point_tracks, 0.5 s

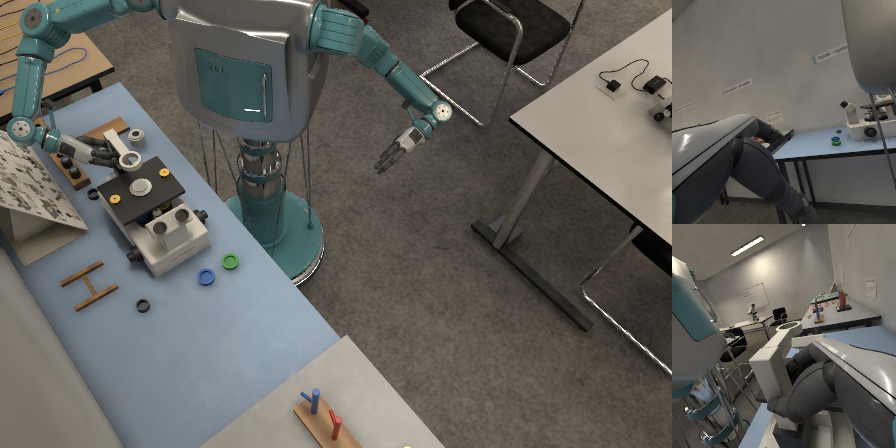R -594 -200 1576, 67 -12 74, 61 65 -45, 23, tips 14 27 124, 19 66 125, 3 66 125. L 132 -181 1704, -72 59 37, 17 -37 91, 96, tips 15 12 123, 21 -106 124, 4 -106 125. Base. Camera 1471, 6 -54 -84
0: (69.4, 149.7, 1.488)
1: (110.5, 143.8, 1.586)
2: (117.7, 153.3, 1.567)
3: (0.014, 0.027, 0.124)
4: (0.019, 0.066, 0.125)
5: (0.003, 0.066, 0.125)
10: (412.1, 133.9, 1.659)
11: (382.4, 155.3, 1.757)
12: (378.3, 166.1, 1.651)
13: (0.015, 0.012, 0.123)
14: (0.021, -0.106, 0.124)
15: (0.004, -0.106, 0.125)
base: (0.000, 0.000, 0.000)

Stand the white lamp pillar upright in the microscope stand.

0: (69.4, 149.7, 1.488)
1: (109.5, 142.4, 1.589)
2: (118.7, 154.7, 1.564)
3: (0.014, 0.019, 0.125)
4: (0.019, 0.074, 0.125)
5: (0.003, 0.074, 0.126)
10: (412.1, 133.8, 1.659)
11: (382.4, 155.2, 1.757)
12: (378.3, 166.1, 1.651)
